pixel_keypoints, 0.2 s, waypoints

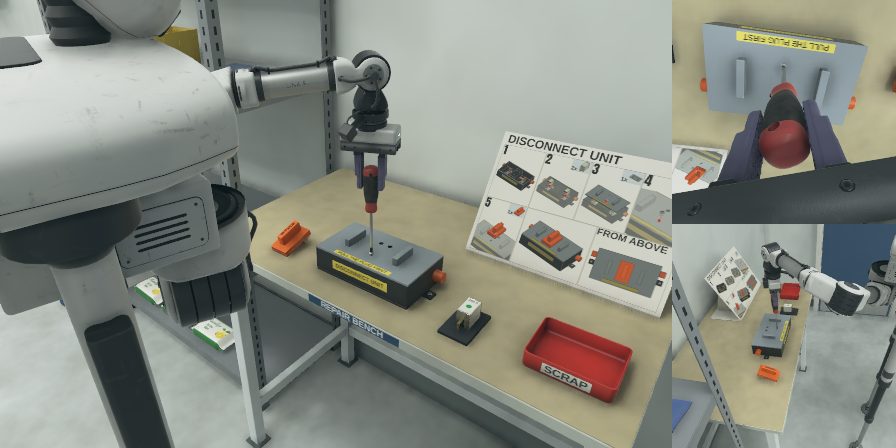R 71 -84 1004, 4 87 48, -94 -13 32, 33. Base. Camera 649, -3 -88 -48

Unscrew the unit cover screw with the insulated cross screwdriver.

R533355501544437512523441489 B500500500
